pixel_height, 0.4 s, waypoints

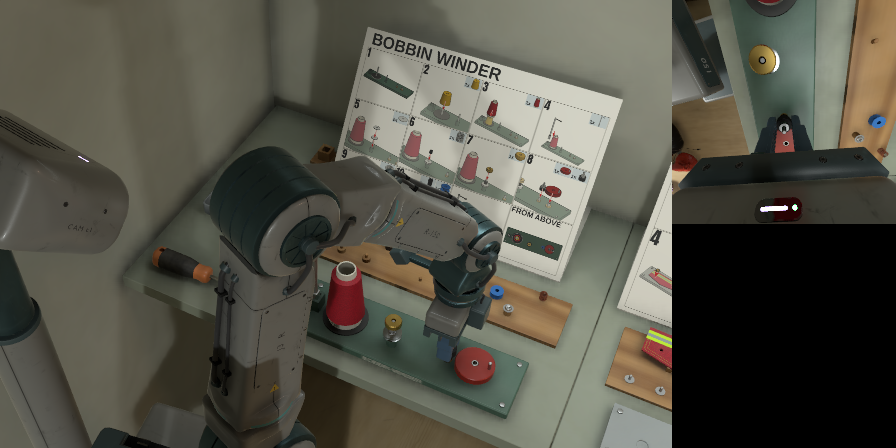R 168 999 732, 0 100 0, 45 0 89, 21. Base. Camera 1046, 1 72 70, 100 -1 0

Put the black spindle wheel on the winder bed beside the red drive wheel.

R446343047500500500490 B500500500
